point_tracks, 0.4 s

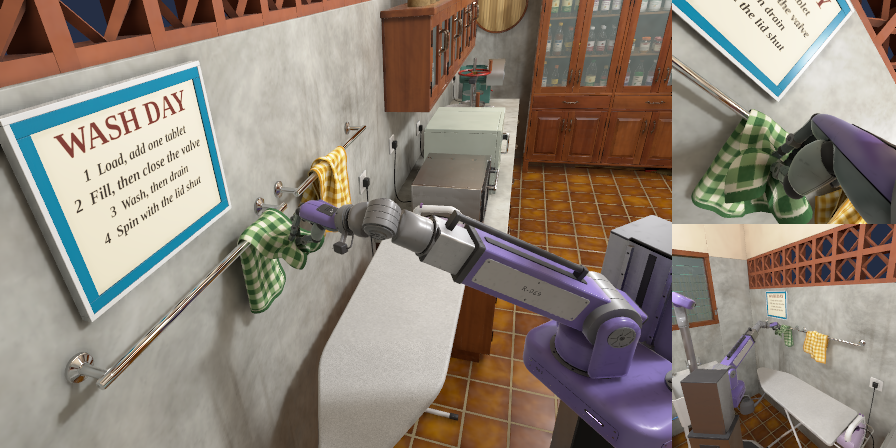R -88 29 1013, -46 55 69, -70 -71 10, 0, tips 19 40 120, 26 54 121, 5 52 121, -8 29 64, -17 31 56. Camera 1879, -9 -87 -48
0: (319.3, 205.3, 0.930)
1: (299.5, 239.0, 1.013)
2: (293.4, 232.8, 1.014)
3: (0.019, 0.040, 0.120)
4: (0.026, 0.054, 0.121)
5: (0.005, 0.052, 0.121)
6: (-0.008, 0.029, 0.064)
7: (-0.017, 0.031, 0.056)

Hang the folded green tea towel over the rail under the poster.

0: (314.7, 221.5, 0.961)
1: (291.8, 251.1, 1.041)
2: (286.0, 244.9, 1.041)
3: (0.022, 0.078, 0.093)
4: (0.016, 0.028, 0.107)
5: (0.005, 0.033, 0.109)
6: (-0.008, 0.029, 0.063)
7: (-0.017, 0.031, 0.057)
